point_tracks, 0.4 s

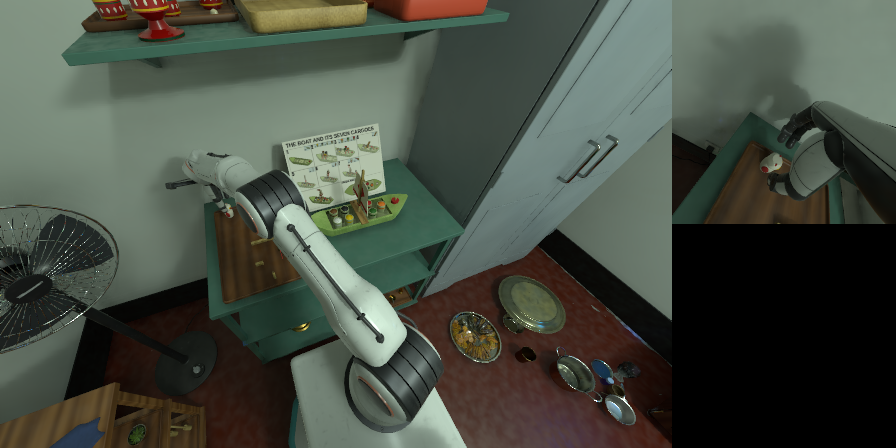R -454 -91 995, 0 65 76, -32 -72 62, 60, tips 21 26 177, 34 107 178, 9 107 178, -14 57 94, -31 55 84. Base. Camera 788, 0 -65 -76
0: (211.1, 176.9, 0.904)
1: (222.8, 207.3, 0.971)
2: (222.0, 194.2, 1.020)
3: (0.021, 0.026, 0.177)
4: (0.034, 0.107, 0.178)
5: (0.009, 0.107, 0.178)
6: (-0.014, 0.057, 0.094)
7: (-0.031, 0.055, 0.084)
base: (0.000, 0.000, 0.000)

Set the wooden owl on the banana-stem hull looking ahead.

0: (213.3, 181.2, 0.920)
1: (224.7, 210.8, 0.986)
2: (223.8, 197.7, 1.035)
7: (-0.031, 0.056, 0.084)
